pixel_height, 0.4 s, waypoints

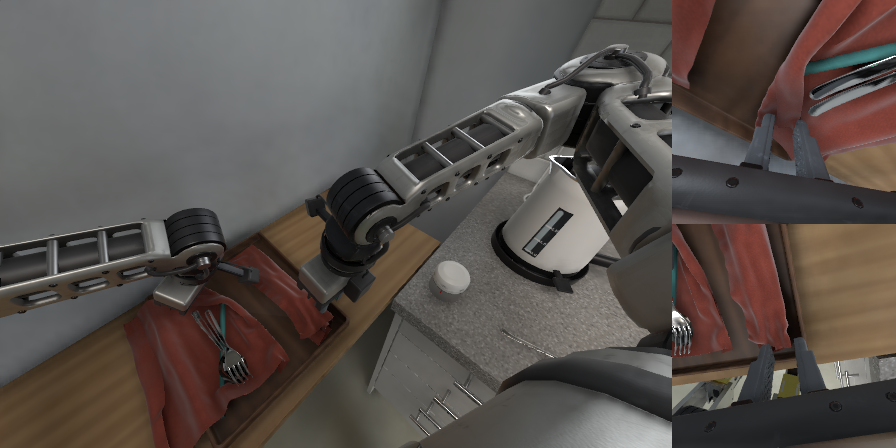R -12 370 200, -19 98 5, 70 10 71, 23. L -273 424 236, -45 89 10, -22 0 -98, 22. Base. Head -22 45. Camera 449, 0 71 71, 100 0 0

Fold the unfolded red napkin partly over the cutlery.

R328297079 L190295021500500500501 B500500500 E500500
